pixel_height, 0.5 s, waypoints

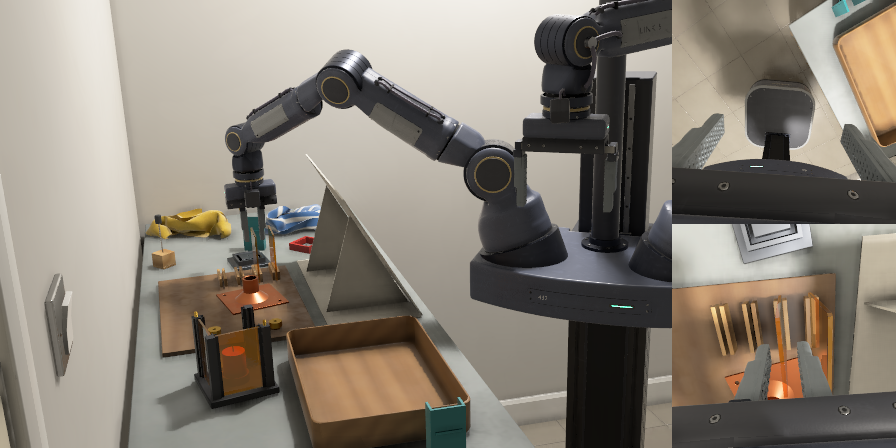R -218 587 1845, 0 100 1, 98 -1 21, 24. L 307 346 1176, 0 100 0, -91 0 42, 110. Base. Camera 700, -2 30 96, 100 6 0

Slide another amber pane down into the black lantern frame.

R254237104500500500476 L563199354500500500500 B500500500
